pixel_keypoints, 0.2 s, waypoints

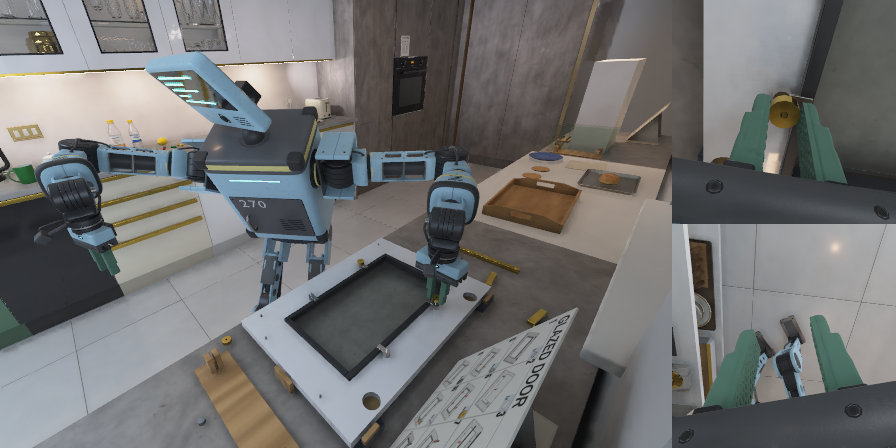R -603 116 797, 5 88 47, -89 -17 42, 40. L 255 183 761, 5 88 47, -66 -32 68, 22. Base. Camera 610, -5 -88 -47

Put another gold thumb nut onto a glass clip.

R254505501 L604548502593602499604611506 B500500500
